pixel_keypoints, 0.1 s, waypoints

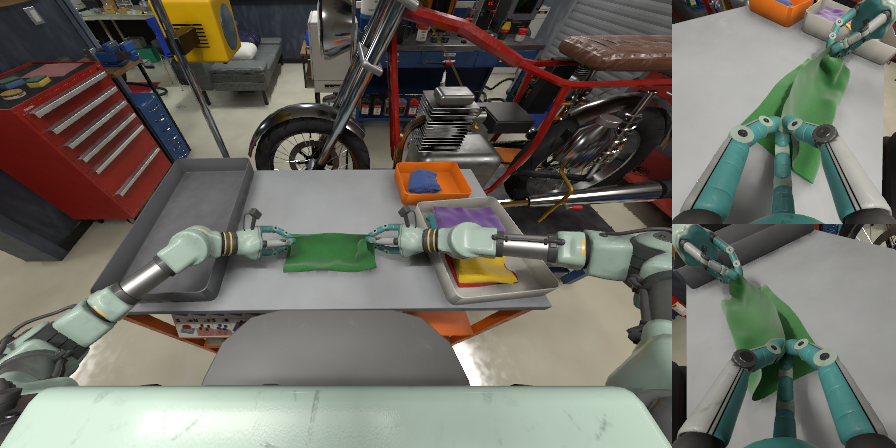R 104 44 655, -81 2 58, 58 -7 81, 0, tips 0 -6 149, 6 5 148, -8 7 149. L -135 49 654, 80 0 60, 60 6 -80, 0, tips 0 6 148, 5 -7 148, -7 -7 148. Base. Head 0 52. Camera 1490, 0 -61 -79

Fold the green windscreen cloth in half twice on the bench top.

R575520508532521505538519523t500520488i480487485m523484484 L412523507456522506451522519t500483490i480515485m518513485 B500501500 E500500
